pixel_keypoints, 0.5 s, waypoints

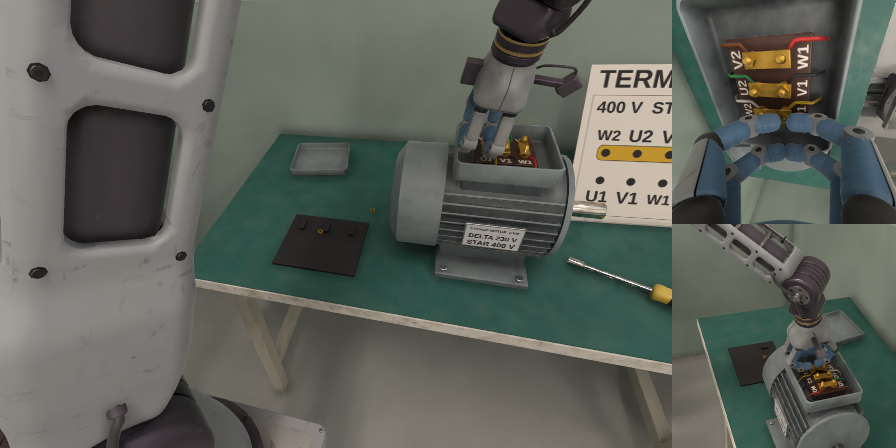R 221 -126 561, -1 57 82, -26 79 -55, 5, tips 19 -10 130, 18 10 130, -18 7 130, -18 -5 130. Base. Camera 535, -7 -73 -68

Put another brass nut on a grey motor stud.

R661278509639372505634383514t500503499i500495498m500495498r500505498 B500500500
